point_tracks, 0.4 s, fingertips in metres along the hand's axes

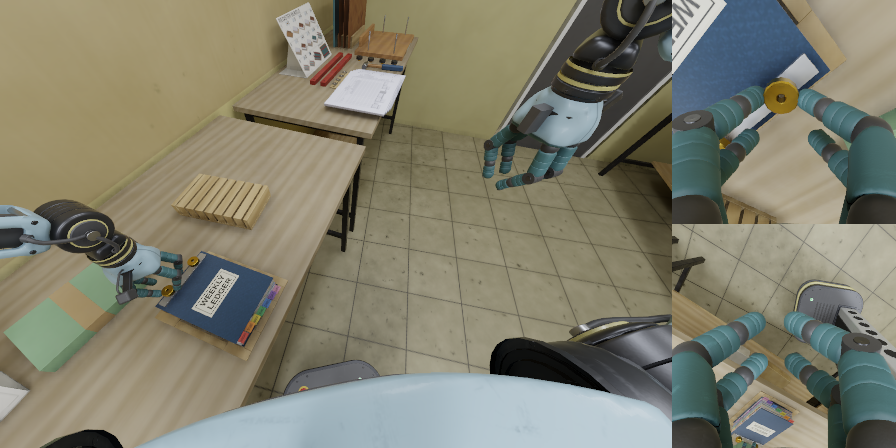R 290 -80 377, 0 60 80, 34 76 -56, 12, tips 18 -21 131, 19 8 131, -19 8 131, -19 -21 131. L -391 135 513, 0 60 80, -89 36 -27, 21, tips 18 16 131, 19 -20 133, -19 -28 131, -19 28 131. Base. Camera 571, 0 -59 -80
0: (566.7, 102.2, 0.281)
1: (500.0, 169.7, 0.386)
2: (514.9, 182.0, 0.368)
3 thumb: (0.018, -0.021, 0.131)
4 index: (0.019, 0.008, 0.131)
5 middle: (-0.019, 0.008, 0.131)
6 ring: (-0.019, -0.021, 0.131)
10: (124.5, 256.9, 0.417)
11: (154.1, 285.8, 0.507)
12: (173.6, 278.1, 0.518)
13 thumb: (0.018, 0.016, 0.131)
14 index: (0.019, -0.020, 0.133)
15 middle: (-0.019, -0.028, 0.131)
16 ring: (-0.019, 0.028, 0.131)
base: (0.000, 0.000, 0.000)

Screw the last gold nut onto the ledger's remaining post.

0: (567.0, 102.2, 0.280)
1: (500.1, 169.7, 0.386)
2: (515.1, 182.1, 0.367)
10: (130.6, 256.2, 0.418)
11: (163.6, 280.6, 0.515)
12: (174.4, 281.5, 0.514)
13 thumb: (0.018, 0.011, 0.129)
14 index: (0.019, -0.011, 0.131)
